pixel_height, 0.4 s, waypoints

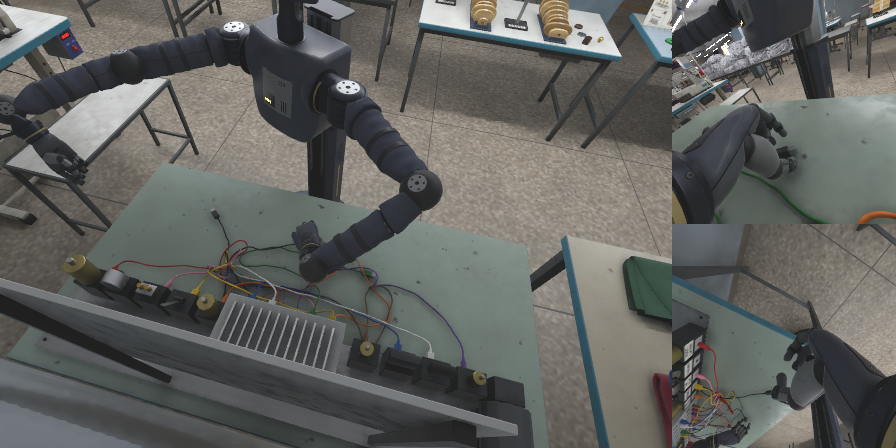R -679 709 619, 84 34 -41, -31 94 15, 10, tips 18 29 107, 18 65 108, 6 43 74, -10 41 66, -22 40 59. L -15 838 530, 16 90 42, 41 33 -85, 22, tips 13 -20 125, 15 -72 125, 6 -43 74, -10 -40 66, -21 -39 59. Base. Camera 862, 4 82 57, 100 -5 0

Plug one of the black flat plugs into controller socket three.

Rt500500499i500501500m500500500r500500500l500500500 L313238024484506492501t501499500i500500500m500499500r500500500l500500501 B500500500
